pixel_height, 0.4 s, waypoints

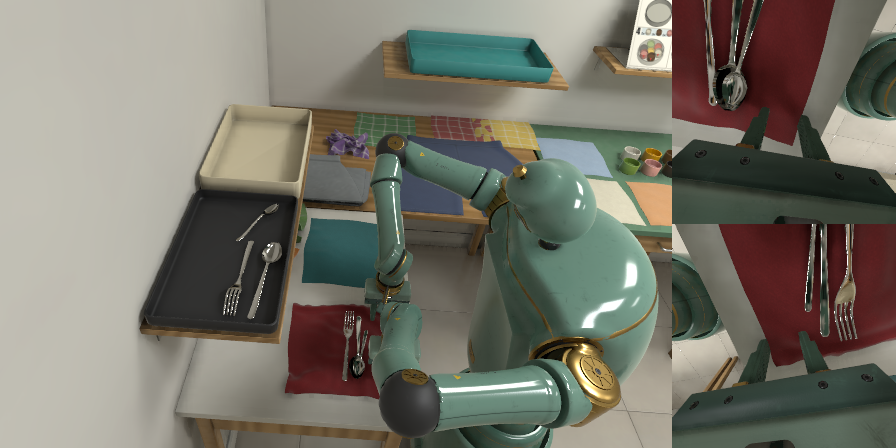R 177 996 731, 0 100 -1, -100 0 4, 41. L 178 997 565, 0 100 0, 100 0 -4, 41. Base. Camera 1028, 4 68 73, 100 -5 0

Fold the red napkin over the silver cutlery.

R382319014501500500500 L387376013 B500500500
